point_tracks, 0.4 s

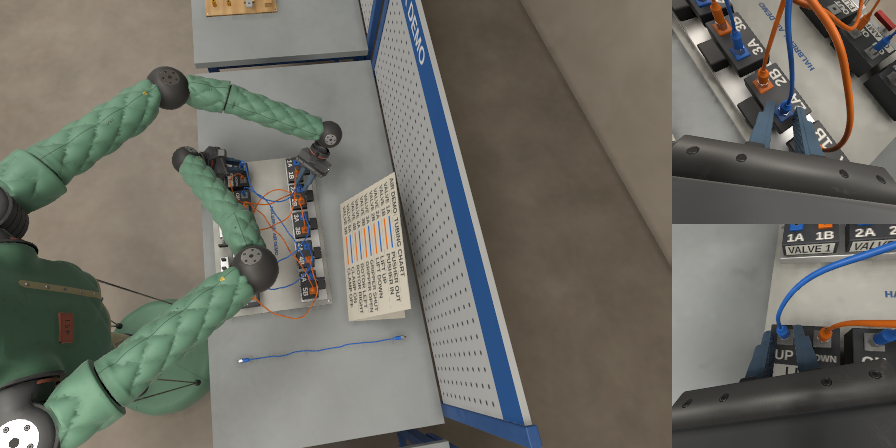R -344 -204 1497, 61 -2 79, 40 87 -28, 24. L -121 -138 1489, -47 75 46, -80 -59 15, 24. Base. Camera 2295, 6 -32 -95
0: (209.1, 162.2, 1.402)
1: (235.7, 160.2, 1.503)
2: (239.8, 170.6, 1.491)
10: (316.0, 155.6, 1.433)
11: (295.9, 180.2, 1.492)
12: (305.6, 187.3, 1.486)
base: (0.000, 0.000, 0.000)

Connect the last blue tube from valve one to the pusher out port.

0: (206.2, 162.2, 1.393)
1: (233.1, 159.9, 1.494)
2: (237.2, 170.4, 1.482)
10: (317.0, 152.8, 1.427)
11: (296.9, 177.6, 1.487)
12: (306.8, 184.8, 1.480)
